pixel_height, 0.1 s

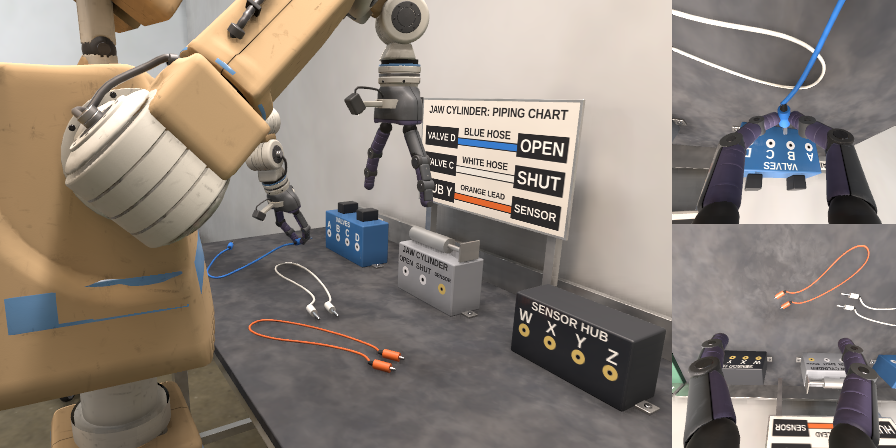R 90 136 740, 0 100 0, -48 0 88, 126, tips 0 -74 146, 0 74 147. L -90 342 1180, 28 90 33, -75 -1 66, 8, tips 0 13 146, 0 -12 146. Base. Camera 426, 0 25 97, 100 -1 0

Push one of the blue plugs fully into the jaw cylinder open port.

R395188290500500500500 L307241083499506499492t500489496i500515494 B500500500
